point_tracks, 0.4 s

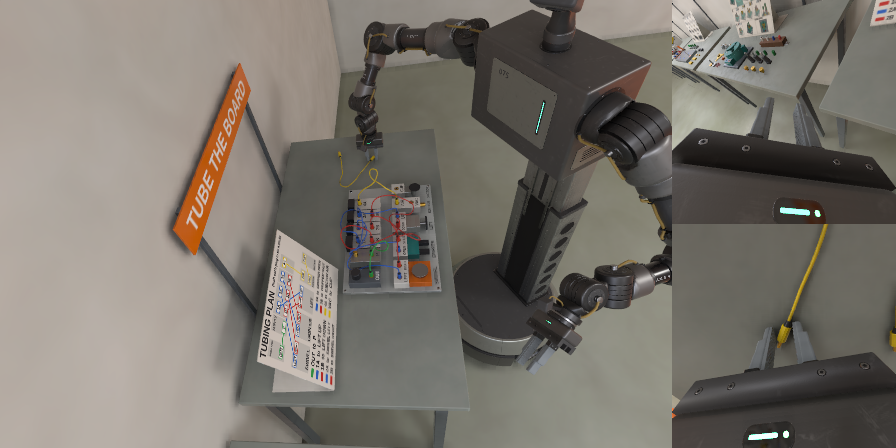R 159 -293 1769, 18 59 79, -98 6 18, 25. L 445 324 935, -58 81 7, -17 -20 96, 28. Base. Camera 2083, -18 -61 -77
0: (368.0, 135.5, 1.675)
1: (376.3, 155.8, 1.765)
2: (366.1, 156.7, 1.773)
10: (558.4, 321.5, 0.927)
11: (520.1, 357.1, 0.958)
12: (533.2, 368.4, 0.911)
base: (0.000, 0.000, 0.000)

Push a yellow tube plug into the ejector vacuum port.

0: (368.3, 142.9, 1.656)
1: (375.2, 156.0, 1.765)
2: (367.6, 156.6, 1.771)
10: (558.5, 321.8, 0.926)
11: (520.1, 357.3, 0.958)
12: (533.3, 368.6, 0.911)
